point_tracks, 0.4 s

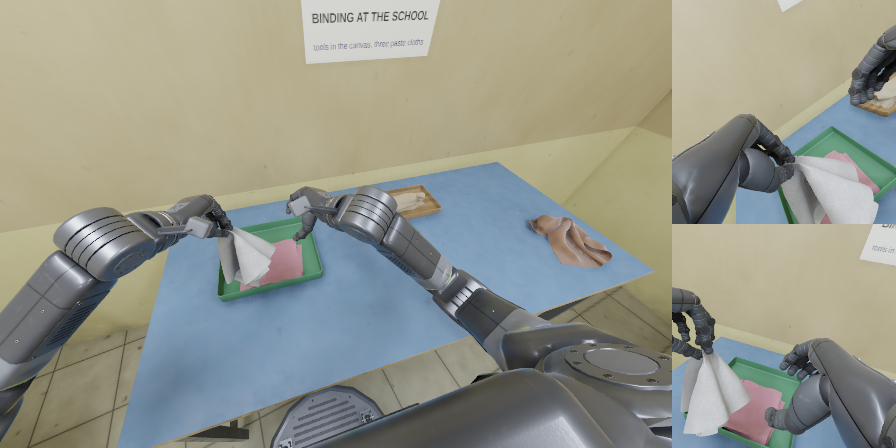R -94 -3 519, -54 51 66, -25 -85 46, 55, tips 15 12 124, 21 82 125, 4 82 125, -13 82 122, -28 84 109. L -244 11 506, 17 42 89, 7 90 -44, 1, tips 13 -39 124, 21 -52 126, 4 -57 124, -12 -59 121, -27 -49 109. Base. Camera 672, 0 -69 -72
0: (320.0, 189.1, 0.440)
1: (296.4, 236.1, 0.502)
2: (291.0, 208.1, 0.536)
3: (0.015, 0.012, 0.124)
4: (0.021, 0.082, 0.125)
5: (0.004, 0.082, 0.125)
6: (-0.013, 0.082, 0.122)
7: (-0.028, 0.084, 0.109)
10: (182.7, 200.2, 0.399)
11: (223.6, 232.4, 0.501)
12: (224.9, 223.8, 0.510)
13: (0.013, -0.039, 0.124)
14: (0.021, -0.052, 0.126)
15: (0.004, -0.057, 0.124)
16: (-0.012, -0.059, 0.121)
17: (-0.027, -0.049, 0.109)
base: (0.000, 0.000, 0.000)

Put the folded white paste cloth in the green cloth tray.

0: (331.9, 203.4, 0.447)
1: (299.8, 246.4, 0.500)
2: (298.3, 218.1, 0.540)
7: (-0.028, 0.085, 0.109)
10: (182.6, 200.2, 0.399)
11: (223.6, 232.2, 0.501)
12: (224.9, 223.9, 0.510)
13: (0.017, -0.056, 0.118)
14: (0.020, -0.038, 0.120)
15: (0.005, -0.056, 0.123)
